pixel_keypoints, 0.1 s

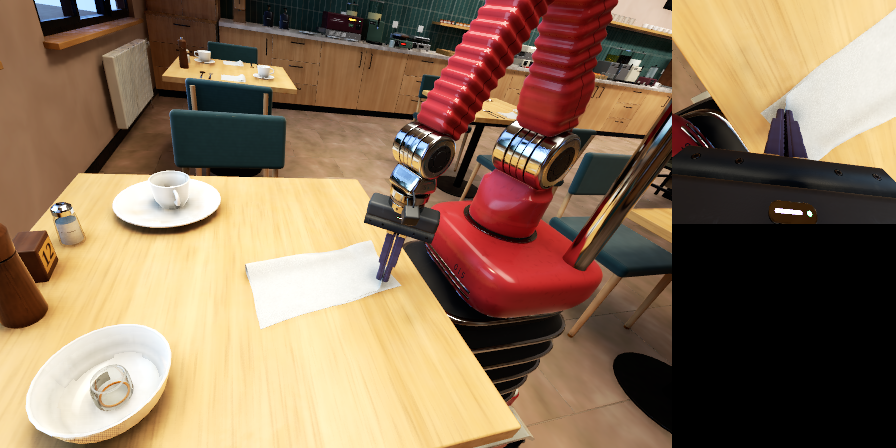R 100 104 682, -16 83 54, -94 -30 19, 2. Camera 462, 15 -83 -54

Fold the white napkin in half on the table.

R561502500559578496534566504
